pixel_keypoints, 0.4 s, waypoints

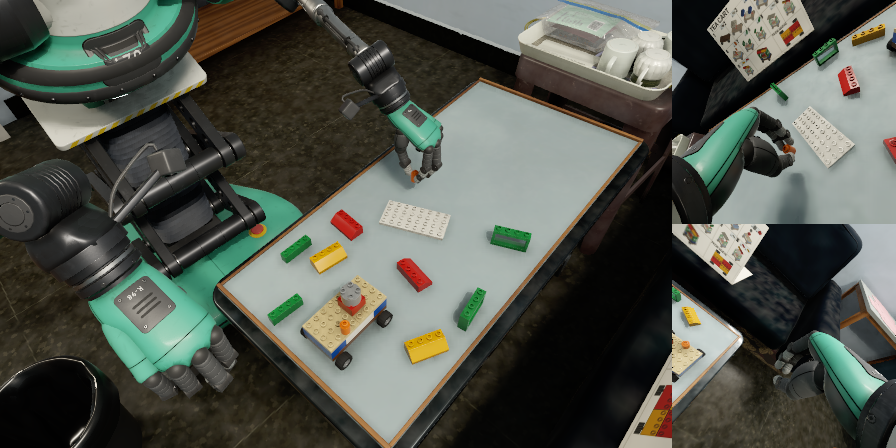R -132 143 472, 8 65 75, 77 44 -46, 9, tips 15 35 124, 23 59 126, 6 59 125, -10 40 66, -21 39 60. L 154 -101 882, 8 65 75, -81 -39 43, 9, tips 15 -34 124, 24 -57 125, 6 -57 125, -10 -42 59, -22 -41 53. Camera 699, -8 -65 -76

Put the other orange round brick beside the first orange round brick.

R331613500363689502384717498t500500500i500500500m500500500r500500499l499500500 L554371397549446407557456407t500492498i499503499m500503499r500499499l500499499
